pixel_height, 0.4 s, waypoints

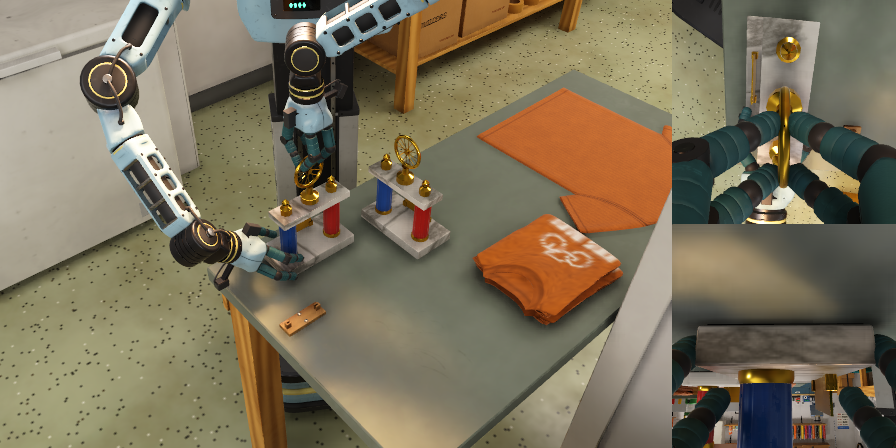R -112 954 963, 60 62 51, -64 0 77, 91, tips 19 -52 130, 19 55 130, -19 44 132, -19 -43 131. L -49 746 1000, 0 100 1, 69 0 -72, 1, tips 19 9 130, 19 -8 131, -19 -9 130, -19 8 131. Base. Camera 985, 0 67 74, 100 0 0

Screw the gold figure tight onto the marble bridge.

R279253031500500500485t500509501i500485501m500498500r500502500 L308158239500543500499t500484492i499527483m499527483r499474484 B500500500
